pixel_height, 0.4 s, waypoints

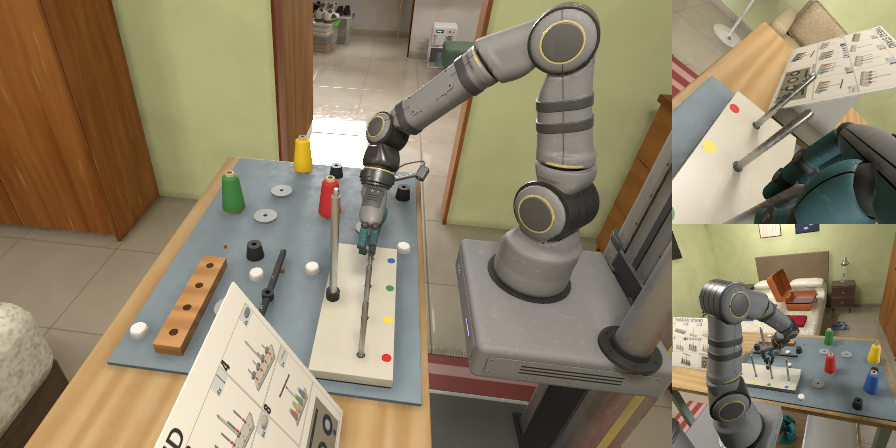R 80 529 650, 0 100 -5, -34 -5 -94, 7, tips 13 29 105, 18 49 106, 3 49 105. Base. Camera 662, 2 59 81, 100 -3 0

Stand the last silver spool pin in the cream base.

R370246133502500501493t500505498i500494499m501496499 B500501500
